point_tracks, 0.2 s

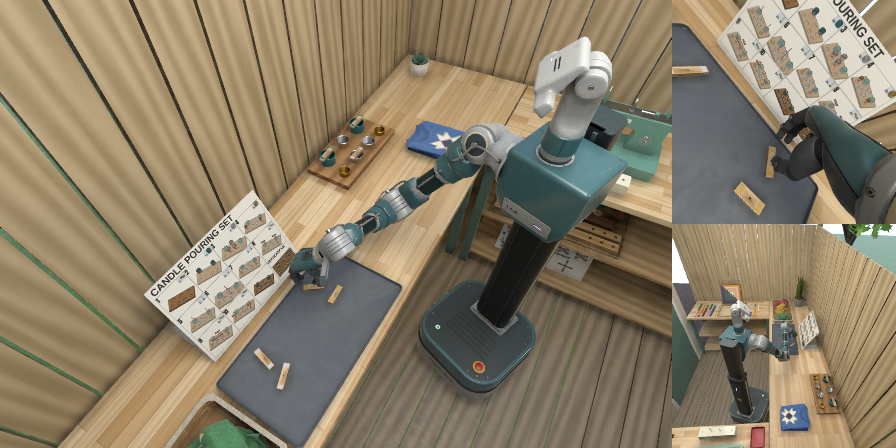R -85 168 1245, 8 61 79, -97 -14 21, 28, tips 15 25 124, 24 68 125, 6 68 125, -10 40 66, -21 39 59. Base. Camera 1187, -6 -61 -79
0: (300.7, 257.4, 1.150)
1: (314.3, 280.7, 1.240)
2: (298.9, 278.0, 1.250)
3: (0.015, 0.025, 0.124)
4: (0.024, 0.068, 0.125)
5: (0.006, 0.068, 0.125)
6: (-0.010, 0.040, 0.066)
7: (-0.021, 0.039, 0.059)
base: (0.000, 0.000, 0.000)

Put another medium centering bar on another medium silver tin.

0: (294.7, 275.7, 1.117)
1: (308.8, 298.3, 1.207)
2: (292.9, 295.7, 1.216)
6: (-0.010, 0.041, 0.065)
7: (-0.022, 0.039, 0.058)
